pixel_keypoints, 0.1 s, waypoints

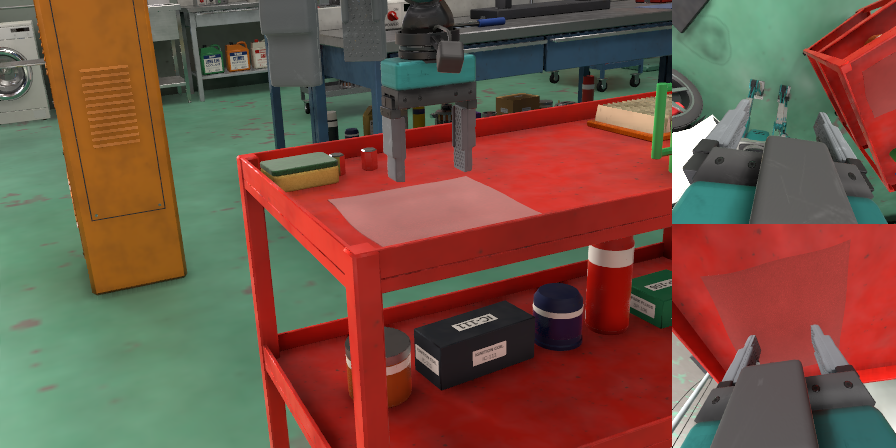R 109 -69 834, 6 94 33, 95 -16 28, 74. L -2 -106 443, 7 94 33, 40 -33 85, 94. Camera 1094, -7 -94 -33

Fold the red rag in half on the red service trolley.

R592292512557454511629437511 L482067500
